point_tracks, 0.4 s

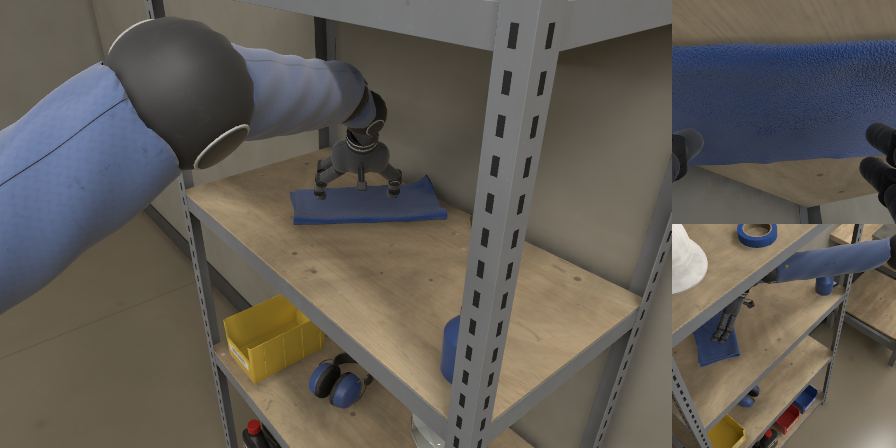R 45 -75 1143, -1 44 90, -100 -6 1, 129, tips 0 -77 176, 15 75 178, -15 75 178. Camera 557, -2 -87 -50
0: (359.1, 157.8, 1.035)
1: (390.7, 190.3, 1.142)
2: (321.4, 186.3, 1.144)
3: (0.000, -0.077, 0.176)
4: (0.015, 0.075, 0.178)
5: (-0.015, 0.075, 0.178)

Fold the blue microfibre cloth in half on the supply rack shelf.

0: (359.4, 171.5, 1.016)
1: (391.4, 203.9, 1.123)
2: (320.7, 199.5, 1.124)
